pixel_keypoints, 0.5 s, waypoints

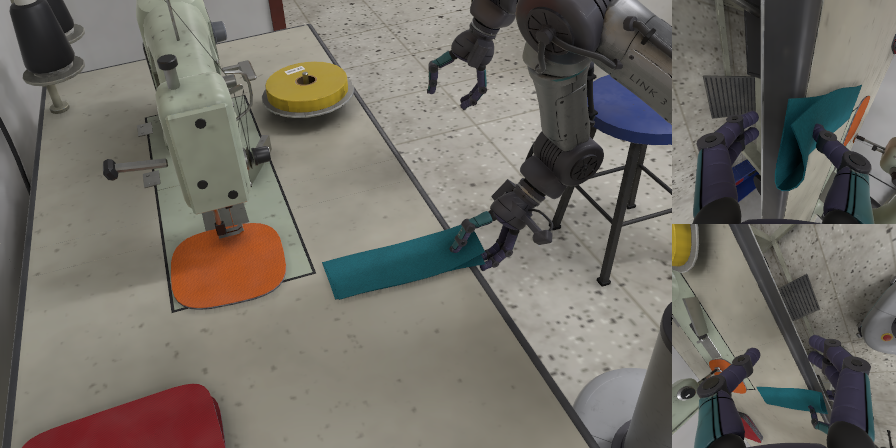R 160 -184 952, -33 70 64, 94 31 14, 39, tips 0 -25 96, 8 25 97, -8 25 97. L 174 38 867, -61 72 34, -74 -36 -56, 42, tips 0 27 96, 8 -26 97, -8 -26 97. Camera 594, -10 -76 -64

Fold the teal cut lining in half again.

R651192500590293500631317500t500500500i500500500m500500500 L702441500623533503649554498t500496500i500505500m500505500
